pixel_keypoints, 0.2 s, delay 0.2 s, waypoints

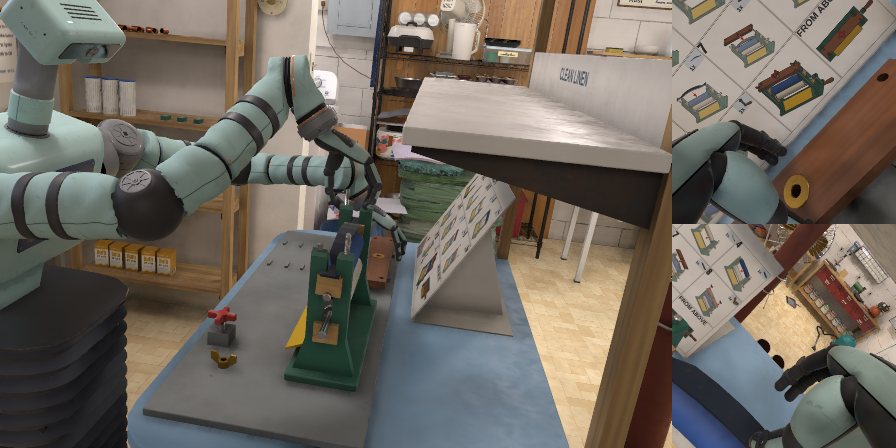R 21 -39 922, -5 95 30, 99 9 -12, 42, tips 12 12 105, 18 67 106, 3 67 106. L 100 67 1325, -8 95 30, -98 -13 14, 76, tips 13 5 105, 18 -84 106, 3 -83 105. Base. Camera 504, 8 -95 -30

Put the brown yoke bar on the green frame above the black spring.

R517348499492458500534464499t500500500i500500500m500500500 L547474503523545502561552503t500499500i500500500m500500500 B500500500
